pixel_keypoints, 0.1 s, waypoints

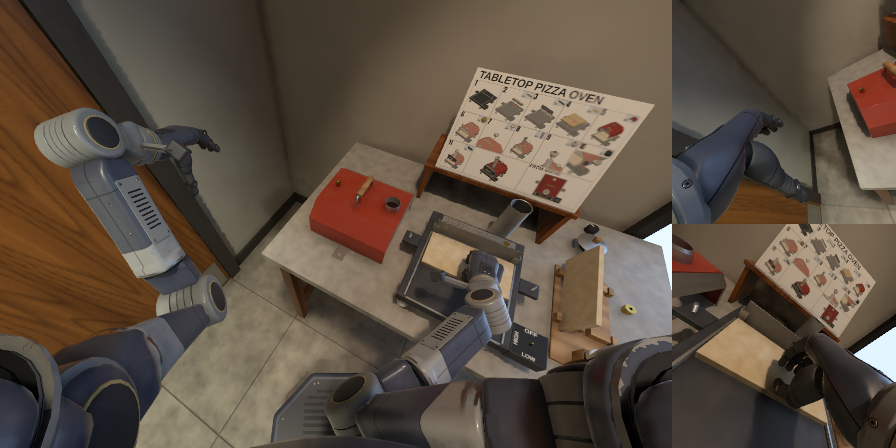R 366 128 716, 17 31 93, 47 -86 21, 21, tips 16 35 121, 21 71 125, 4 71 125, -12 72 122, -28 73 109. L -295 -126 573, 4 42 91, -17 90 -41, 96, tips 15 12 123, 21 -106 124, 4 -106 125, -13 -107 122, -28 -104 102. Base. Head 0 53. Camera 763, 0 -60 -80

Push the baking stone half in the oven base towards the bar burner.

R644556512625582506633552513t498477504l500500500 L337353507359447505379385505 B500500500 E504498
